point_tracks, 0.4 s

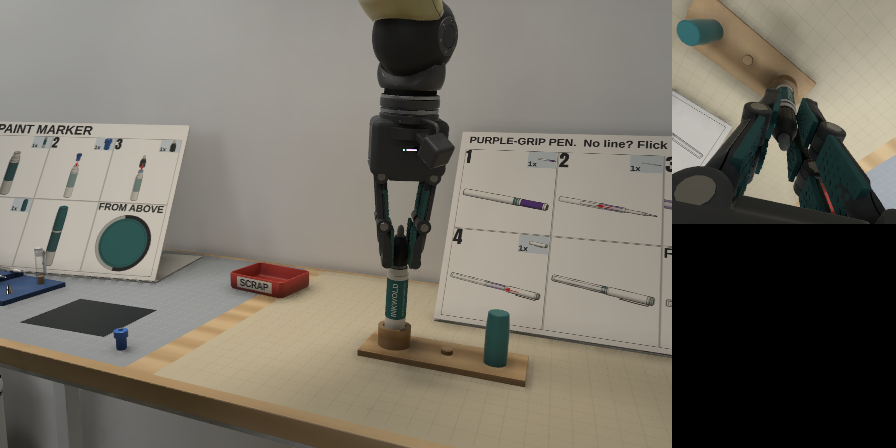R 74 26 620, -3 95 30, -100 -3 0, 18. Camera 269, 2 -98 -18
0: (405.9, 142.5, 0.585)
1: (415.0, 246.1, 0.620)
2: (382.6, 245.1, 0.620)

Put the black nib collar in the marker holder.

0: (406.8, 141.8, 0.582)
1: (405.4, 243.7, 0.624)
2: (392.8, 246.9, 0.612)
